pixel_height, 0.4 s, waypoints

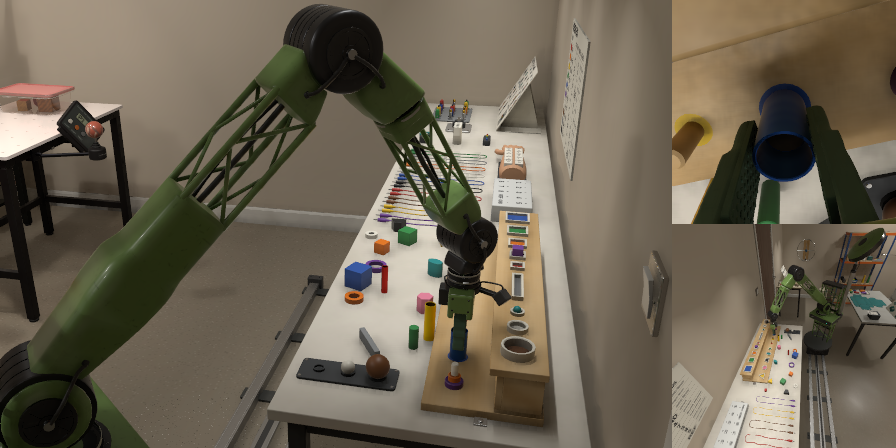R 246 779 1239, 0 100 0, -23 0 -97, 32. Base. Camera 826, 0 38 92, 100 0 0

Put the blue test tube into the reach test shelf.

R458343047500500500515 B500500500
